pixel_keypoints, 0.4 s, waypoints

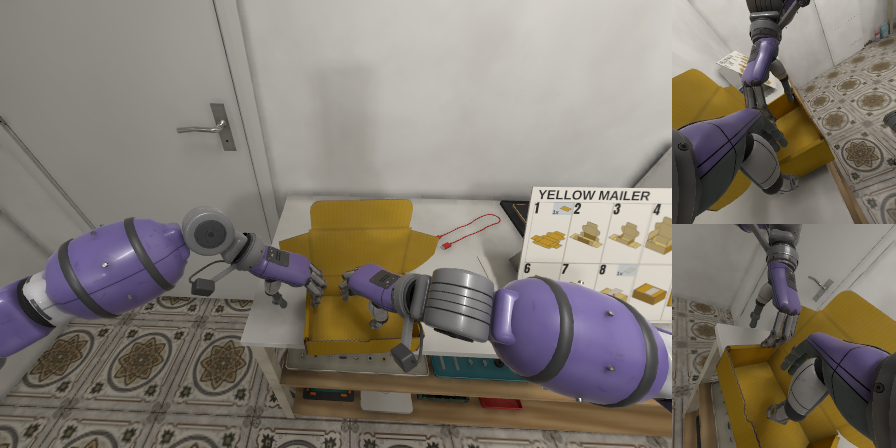R 46 160 486, -9 64 76, -65 -62 45, 57, tips 15 11 125, 21 83 126, 4 83 126, -12 83 122. L -78 154 508, 6 75 66, -99 11 -3, 47, tips 15 -19 124, 21 -81 125, 4 -81 125, -13 -79 121. Base. Camera 1314, 0 -75 -66

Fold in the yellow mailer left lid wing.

R548569626554639583525610573t500500500i500500500m500500500r500500500 L413539493424617460452594489t500501500i500506500m500505500r500503500 B500500500
